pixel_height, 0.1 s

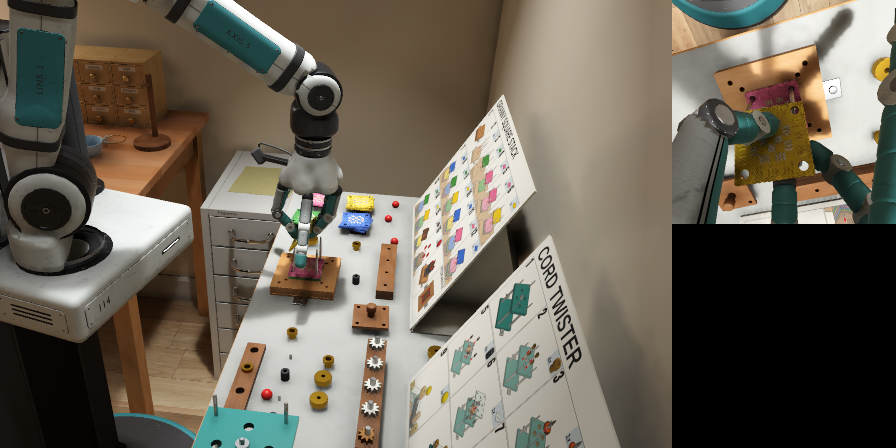R -33 563 968, -5 100 1, 97 4 24, 15, tips 0 -20 145, 104 -34 137, 13 18 145, -2 3 145, -104 -34 137. Base. Camera 658, 1 49 87, 100 -3 0

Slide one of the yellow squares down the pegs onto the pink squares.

R308229096500500500494t500506497i497501503m498497498r503494496l506502504 B500500500
